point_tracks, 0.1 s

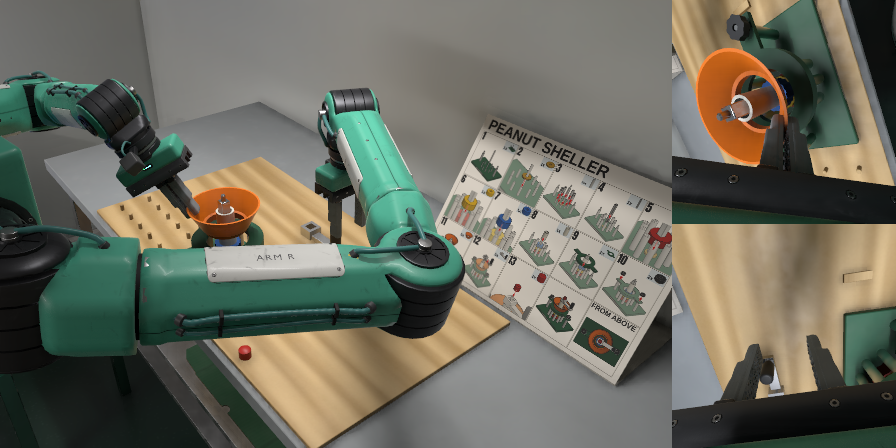R 21 0 1090, -1 84 55, -76 35 -55, 45. L -248 -26 1065, 49 72 50, -87 44 22, 3. Camera 723, 1 -84 -54
0: (348.5, 161.6, 1.024)
1: (361.0, 216.7, 1.108)
2: (332.9, 229.9, 1.072)
10: (144.0, 152.9, 1.005)
11: (183.6, 210.5, 1.067)
12: (194.6, 204.6, 1.062)

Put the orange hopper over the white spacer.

0: (348.4, 161.5, 1.024)
1: (361.0, 216.6, 1.108)
2: (332.8, 229.8, 1.072)
10: (144.3, 155.7, 1.007)
11: (184.5, 212.7, 1.069)
12: (194.1, 207.5, 1.065)
